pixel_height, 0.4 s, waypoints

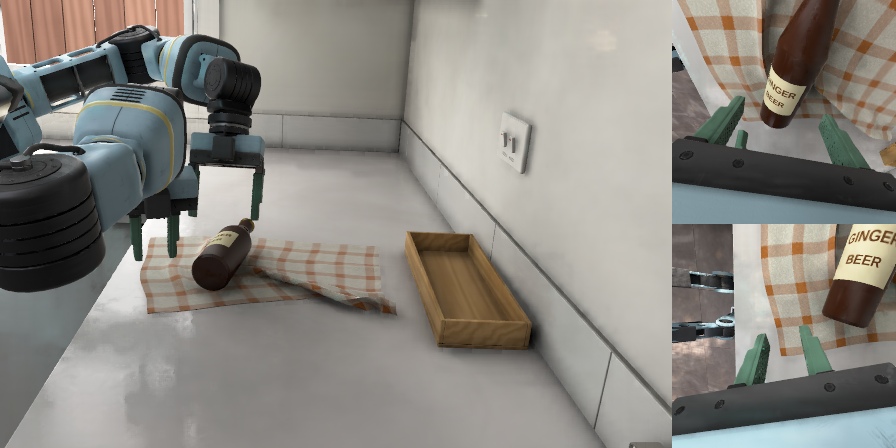R -240 355 861, -7 98 20, 93 -1 37, 36. L -161 331 977, -1 93 -37, 100 -1 -4, 88. Base. Camera 433, 2 33 94, 100 -6 0

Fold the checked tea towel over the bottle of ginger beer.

R159250074500500501500 L227213097499500501500 B502500499
